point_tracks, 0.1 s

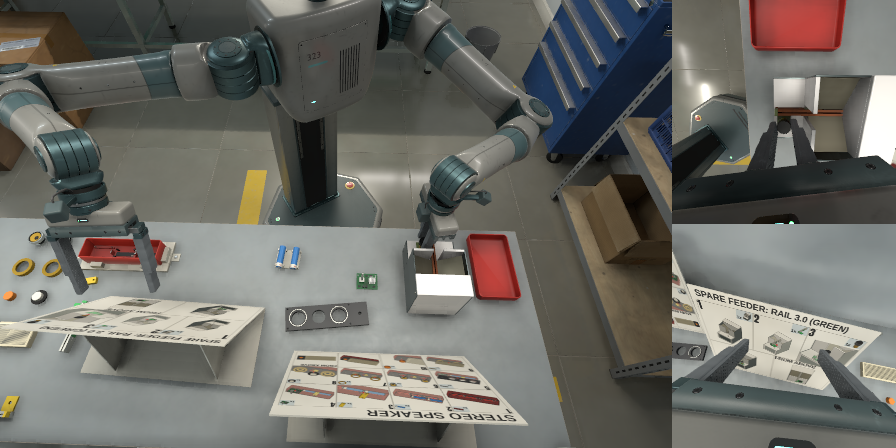R -422 118 679, 2 89 45, -100 3 -1, 128. L 231 42 913, 0 51 86, 12 85 -51, 25. Base. Camera 919, 0 -51 -86
0: (96.2, 229.2, 0.625)
1: (155.0, 282.9, 0.680)
2: (77.7, 285.2, 0.678)
10: (435.0, 214.6, 0.810)
11: (426.1, 247.0, 0.902)
12: (421.7, 231.8, 0.925)
base: (0.000, 0.000, 0.000)

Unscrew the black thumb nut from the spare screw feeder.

0: (96.3, 229.2, 0.625)
1: (155.1, 282.9, 0.680)
2: (77.8, 285.2, 0.678)
10: (435.1, 214.8, 0.810)
11: (426.9, 249.5, 0.898)
12: (421.2, 229.6, 0.928)
